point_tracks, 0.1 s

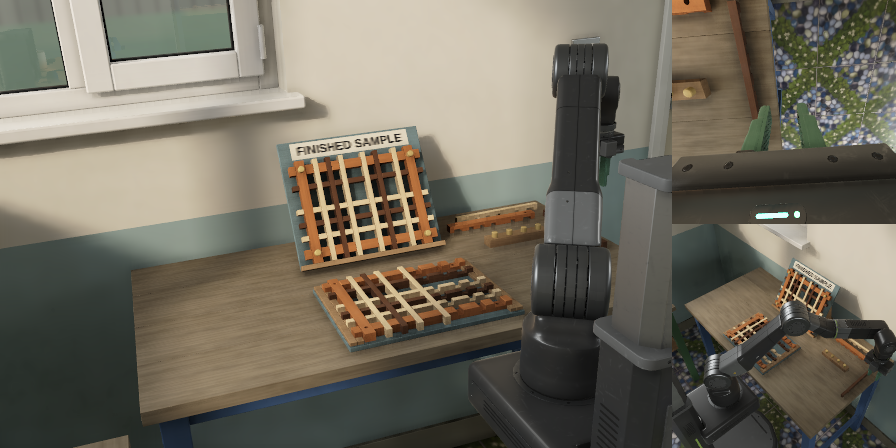R 646 -104 1698, 6 93 36, 95 -17 27, 28. Base. Camera 1481, -6 -93 -36
0: (599.0, 134.0, 1.655)
1: (586.8, 182.6, 1.692)
2: (603.3, 179.7, 1.705)
base: (0.000, 0.000, 0.000)

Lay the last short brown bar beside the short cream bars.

0: (597.5, 135.0, 1.651)
1: (585.3, 183.7, 1.689)
2: (601.8, 180.8, 1.702)
